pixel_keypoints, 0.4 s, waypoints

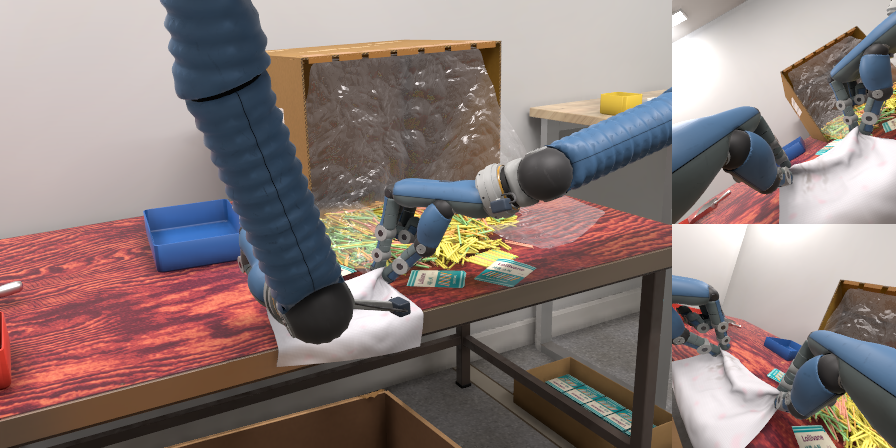R 86 70 1215, -45 82 36, -71 -57 42, 0, tips 26 58 199, 31 82 200, 11 72 101, -19 69 90. L -85 100 1096, -19 48 86, 26 87 -42, 0, tips 25 -60 199, 31 -85 201, 11 -71 104, -19 -68 92. Camera 473, -6 -96 -29

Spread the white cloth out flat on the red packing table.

R567471537539557538531547537t501513496i502490496m500500500r500499500 L447540542439601536437584536t502491498i501509497m500501500r500500501
